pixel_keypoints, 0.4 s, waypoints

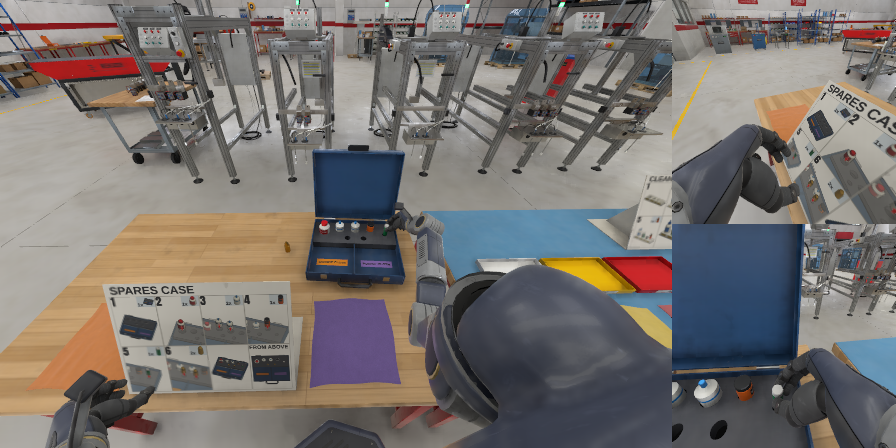R 214 13 915, -52 42 75, 41 -64 65, 9, tips 15 34 124, 24 60 126, 6 58 125, -10 43 56, -22 42 50. L -368 303 404, 3 22 97, 100 3 -4, 39, tips 15 -20 124, 24 -74 126, 6 -74 125, -10 -40 66, -22 -39 59. Base. Head -32 42. Camera 704, 0 -74 -67

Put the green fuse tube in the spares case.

R573486503550507507552503498t502511497i498491497m500496499r500500500l501500500 L211819500313750500280747500t500499500i500500500m500500500r500500499l500500500 B500500500
